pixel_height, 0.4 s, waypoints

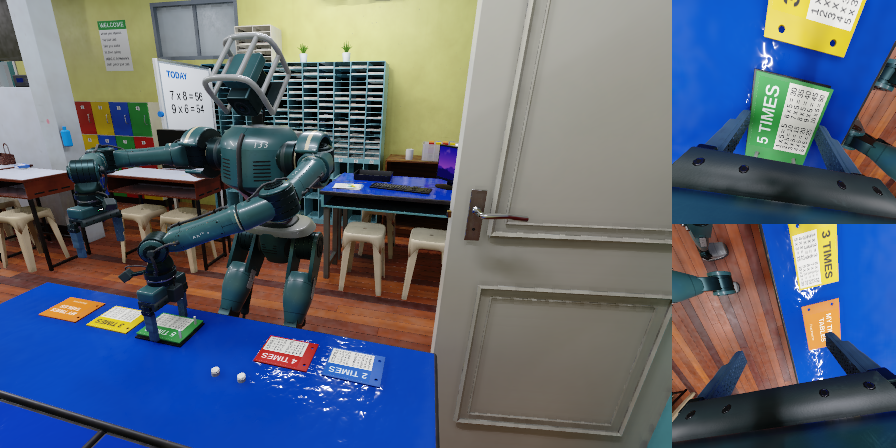R -655 379 869, 0 100 0, -25 0 -97, 110. L -410 520 704, 0 100 0, 26 0 97, 89. Base. Camera 540, 0 33 94, 100 -1 0

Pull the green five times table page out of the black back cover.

R101244161 L168320030500500500494 B500500500
